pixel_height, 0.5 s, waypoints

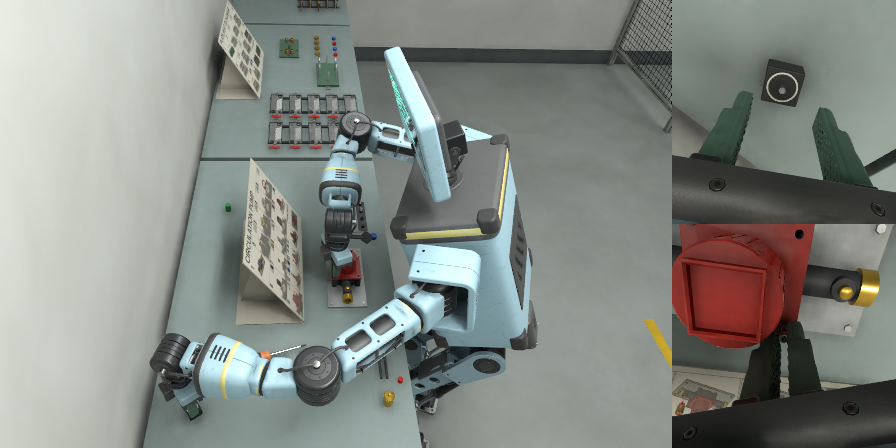R 49 1185 1000, 0 100 2, 41 2 -91, 8. L -300 1196 590, 0 100 0, 61 -1 -79, 50. Base. Camera 1260, 3 70 71, 100 -4 0

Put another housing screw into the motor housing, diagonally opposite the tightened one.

R334272067500500500498 L186402065 B500500500
